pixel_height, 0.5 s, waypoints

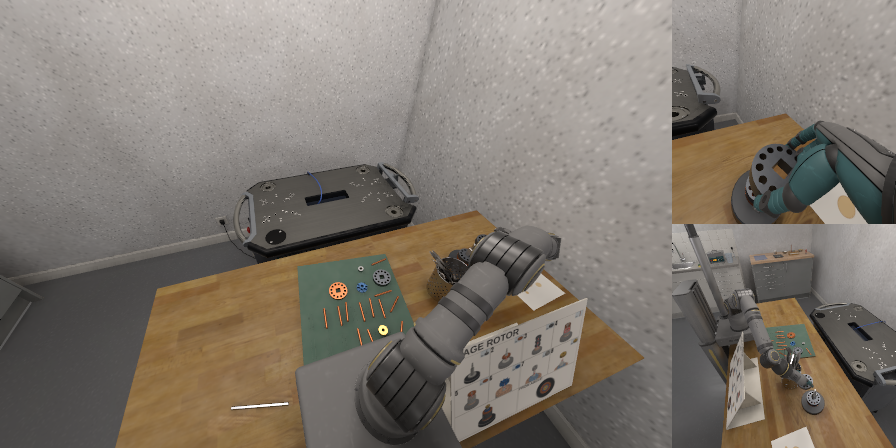R 530 612 518, -35 88 33, 68 0 74, 42, tips 13 3 104, 12 78 106, 5 38 53. Base. Camera 817, 0 71 71, 100 0 0

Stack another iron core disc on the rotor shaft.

R493242178501521499485t503534494i503466496m500500500
